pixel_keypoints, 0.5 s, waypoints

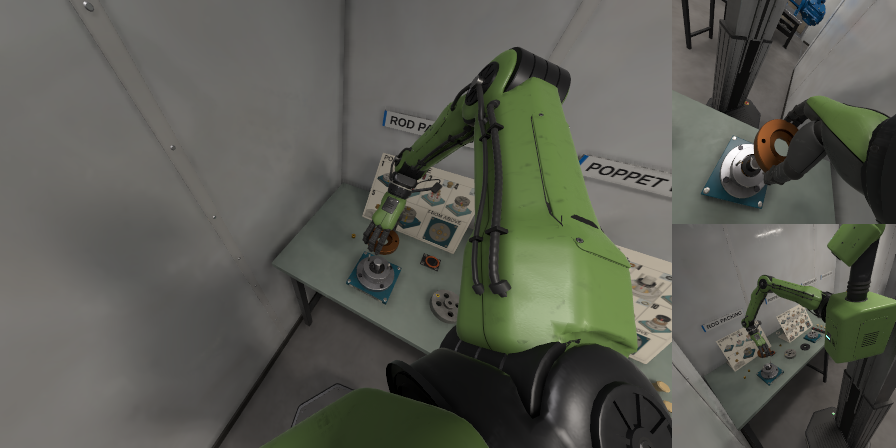R 150 41 677, 3 64 77, -62 61 -49, 89, tips 17 1 125, 22 105 124, 3 105 125, -23 93 123. Base. Head -26 49. Camera 782, 0 -66 -75

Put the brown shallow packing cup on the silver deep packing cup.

R548512615550530592536558609t499534497i498485503m501488501r503491500 B500500500
